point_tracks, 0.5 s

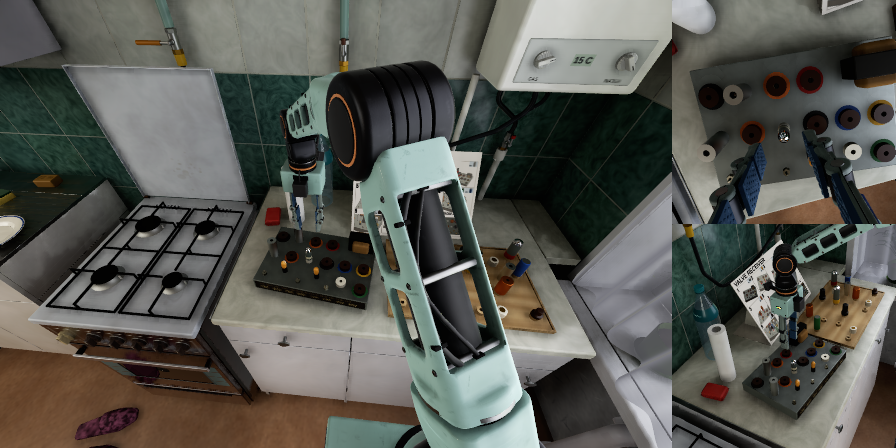R -77 -4 753, 0 72 70, 99 9 -9, 44. Base. Camera 712, 0 -72 -69
0: (304.0, 186.5, 0.669)
1: (296.2, 220.5, 0.755)
2: (318.6, 222.6, 0.750)
base: (0.000, 0.000, 0.000)

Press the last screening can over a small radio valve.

0: (365.4, 193.6, 0.667)
1: (351.0, 226.1, 0.756)
2: (373.6, 230.2, 0.744)
